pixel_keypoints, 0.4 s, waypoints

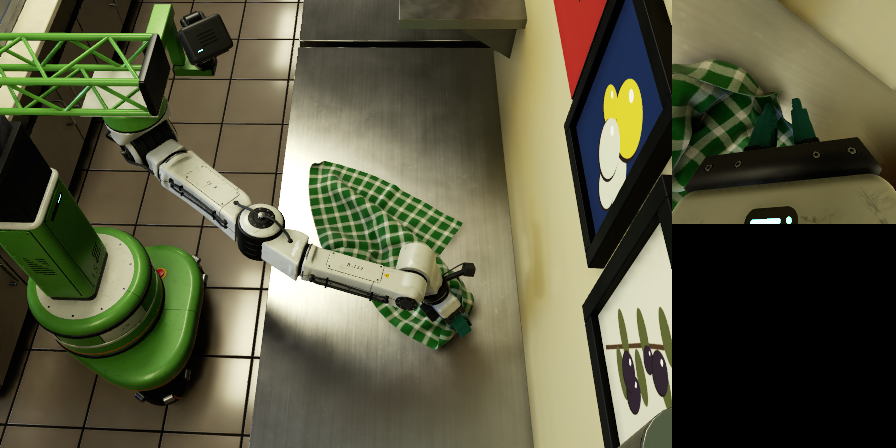R 281 231 1512, 52 65 55, 38 41 -83, 24. Camera 2339, -5 -54 -84

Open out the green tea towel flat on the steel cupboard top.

R593571474609605483618635475
